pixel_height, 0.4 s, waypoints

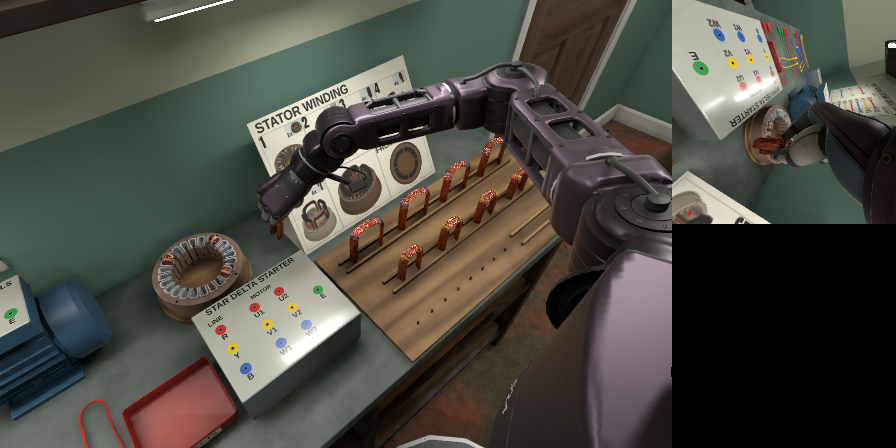R -126 506 475, -33 89 31, -68 0 -73, 0, tips 13 30 105, 14 47 106, 5 37 57, -9 35 51, -18 34 46. Base. Camera 674, -3 74 67, 100 4 0

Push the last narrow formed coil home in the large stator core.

R194253153499462499500t500507498i501494498m500500500r500500500l500500500 B500500500
